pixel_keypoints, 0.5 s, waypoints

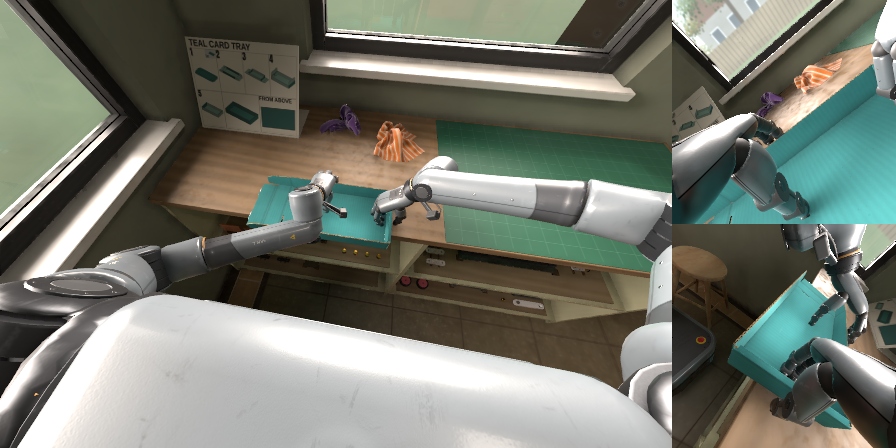R 164 -8 700, 16 53 84, -97 -9 24, 25, tips 17 26 124, 25 67 124, 6 68 125, -14 67 121. L -22 -94 738, 6 26 96, -20 95 -25, 85, tips 18 3 124, 28 -100 124, 6 -98 125, -17 -98 121. Base. Head 10 60. Camera 1424, 0 -50 -87

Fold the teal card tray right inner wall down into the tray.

R553457492562495490541492497t500489500i501514501m500510500r499511500 L489432499488481497496433501t499516495i500497500m500491500r499494500 B500500500 E499500
